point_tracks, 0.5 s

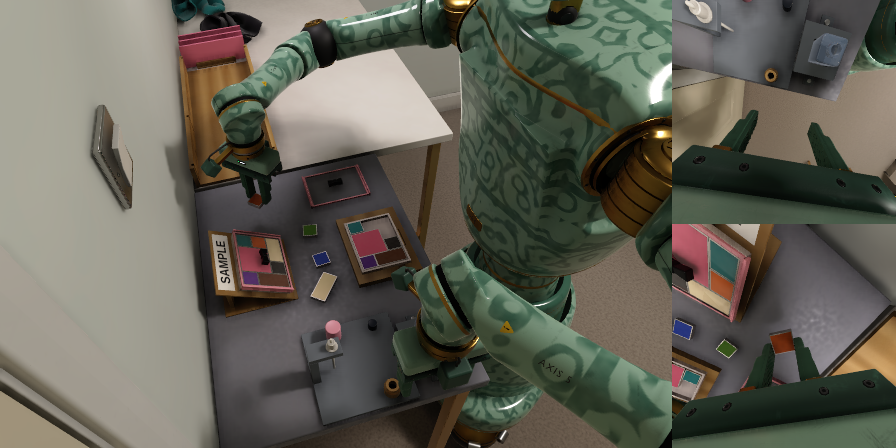R -159 -61 953, 4 65 76, -88 -34 34, 28. L 131 208 625, 5 65 76, 96 -23 14, 70. Base. Camera 746, -5 -65 -76
0: (247.0, 148.3, 0.863)
1: (267.3, 197.2, 0.945)
2: (248.0, 189.7, 0.962)
10: (443.9, 335.4, 0.534)
11: (463.1, 368.1, 0.631)
12: (400.6, 386.4, 0.619)
base: (0.000, 0.000, 0.000)

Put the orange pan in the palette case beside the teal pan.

0: (303.7, 152.7, 0.849)
1: (319.2, 198.8, 0.937)
2: (299.8, 197.3, 0.942)
10: (444.0, 335.4, 0.534)
11: (463.2, 368.2, 0.631)
12: (400.7, 386.5, 0.618)
